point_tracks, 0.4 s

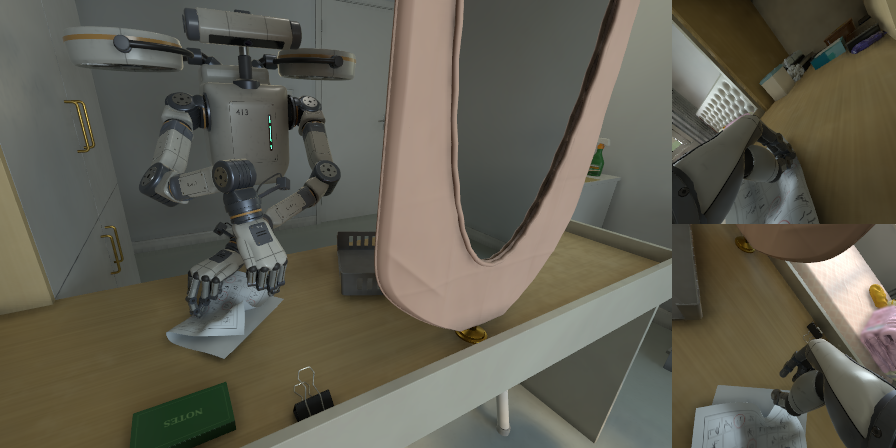R -139 122 633, -19 84 51, 70 48 -53, 10, tips 15 29 124, 15 65 125, 6 43 74, -10 41 66, -21 39 60. L -293 182 676, -23 97 -2, 45 12 89, 0, tips 16 -45 123, 25 -50 125, 6 -49 125, -10 -43 56, -22 -42 51. Camera 438, 2 -93 -36
0: (270.4, 234.7, 0.571)
1: (260.7, 279.7, 0.641)
2: (269.4, 288.5, 0.625)
3: (0.015, 0.029, 0.124)
4: (0.015, 0.065, 0.125)
5: (0.006, 0.043, 0.074)
6: (-0.010, 0.041, 0.066)
7: (-0.021, 0.039, 0.060)
10: (210.8, 253.7, 0.678)
11: (201.1, 308.1, 0.684)
12: (193.3, 309.2, 0.667)
13: (0.016, -0.045, 0.123)
14: (0.025, -0.050, 0.125)
15: (0.006, -0.049, 0.125)
16: (-0.010, -0.043, 0.056)
17: (-0.022, -0.042, 0.051)

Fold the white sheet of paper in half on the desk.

0: (270.5, 234.6, 0.571)
1: (260.7, 279.6, 0.641)
2: (269.4, 288.4, 0.625)
3: (0.015, 0.028, 0.124)
4: (0.015, 0.064, 0.125)
7: (-0.021, 0.040, 0.059)
10: (210.3, 249.5, 0.675)
11: (200.4, 304.1, 0.682)
12: (192.5, 305.1, 0.664)
13: (0.016, -0.051, 0.120)
14: (0.022, -0.043, 0.122)
15: (0.005, -0.044, 0.122)
17: (-0.022, -0.041, 0.051)
